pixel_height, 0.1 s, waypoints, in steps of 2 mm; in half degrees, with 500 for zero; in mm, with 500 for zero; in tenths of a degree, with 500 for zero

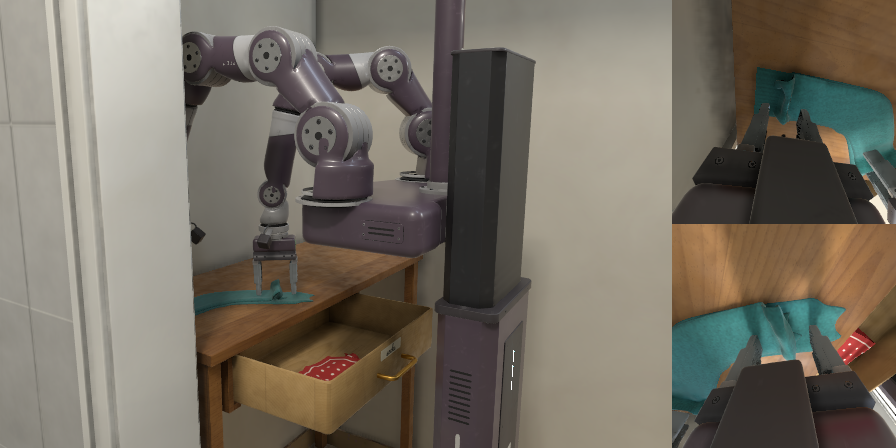R -137 377 1218, 2 100 1, 100 -2 6, 69. L -353 349 1083, 1 100 1, 53 -1 85, 41. Base. Camera 1203, 0 18 98, 100 0 0

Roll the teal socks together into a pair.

R275289411499499501500 L161282439499490500505 B500501500
